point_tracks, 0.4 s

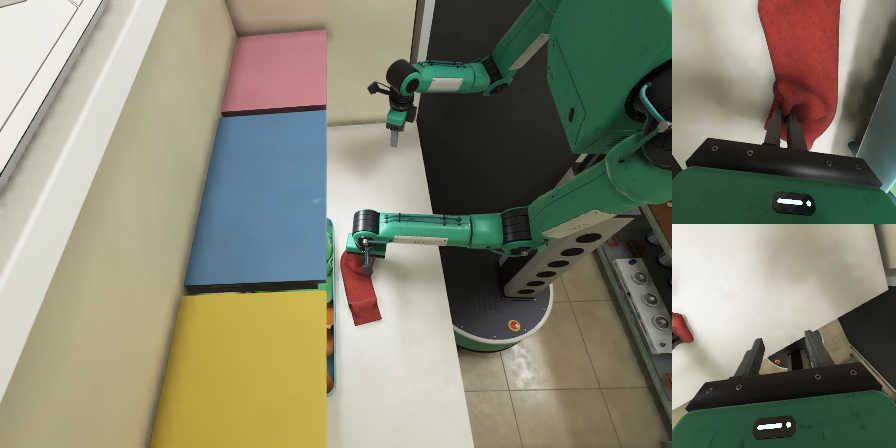R 193 -278 1098, 8 51 86, 39 -81 44, 60. L 94 109 1080, 8 49 87, -98 -12 16, 9. Base. Camera 1027, -8 -50 -86
0: (399.7, 103.7, 0.995)
1: (392.5, 143.4, 1.080)
2: (400.5, 125.7, 1.116)
10: (365.5, 240.9, 0.976)
11: (360.9, 257.7, 1.082)
12: (370.3, 259.0, 1.078)
base: (0.000, 0.000, 0.000)

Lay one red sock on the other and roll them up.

10: (365.7, 240.0, 0.956)
11: (355.9, 257.0, 1.064)
12: (375.7, 258.9, 1.056)
